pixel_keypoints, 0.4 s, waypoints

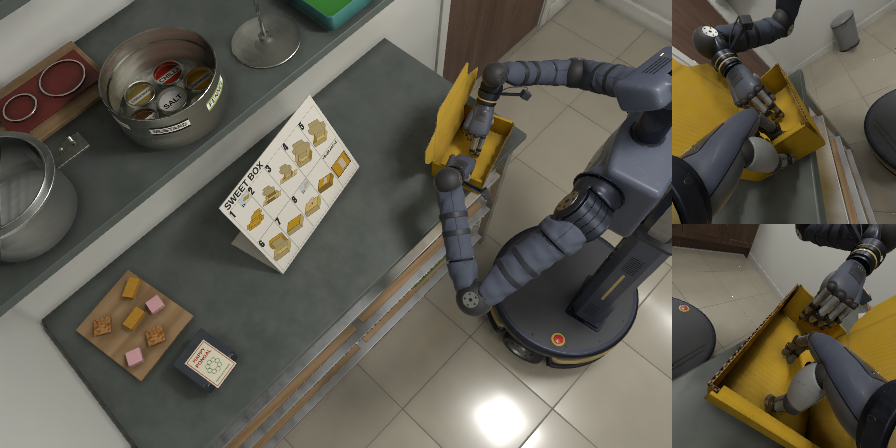R 445 -251 1832, 8 45 89, -41 83 -39, 65, tips 17 6 124, 21 91 125, 6 81 124, -12 31 64, -21 38 54. L 379 -132 1753, 12 33 94, -46 86 -24, 12, tips 14 -33 126, 21 -60 128, 5 -60 124, -13 -59 120, -30 -68 111. Base. Camera 2392, -9 -45 -89

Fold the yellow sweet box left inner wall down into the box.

R646345503646361504636397502t501498500i500499500m496520500r500500500l500500501 L627411506623442506626433505t503485494i500507498m500514494r502515493l503505498 B500500500
